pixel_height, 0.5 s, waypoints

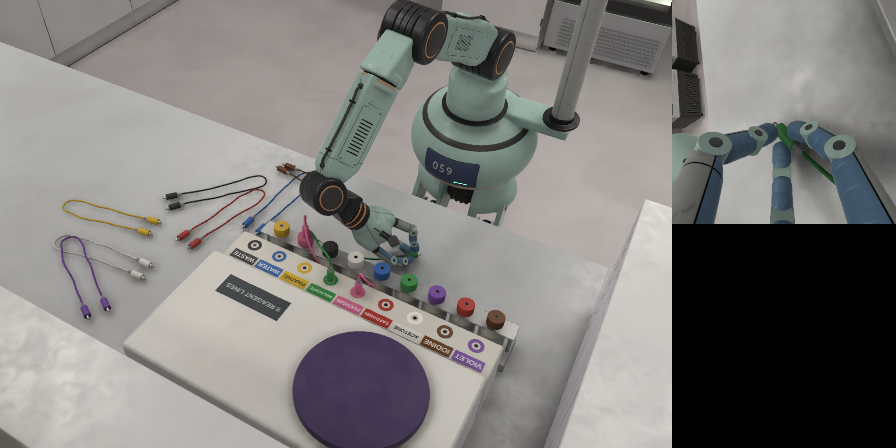R 159 999 936, 70 71 6, -71 71 -7, 12, tips 0 -15 146, 12 5 150, -12 4 149. Base. Camera 1027, 1 70 71, 100 -1 0

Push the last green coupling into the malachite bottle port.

R406221136502490562489t500499500i492498497m508499497 B500500500
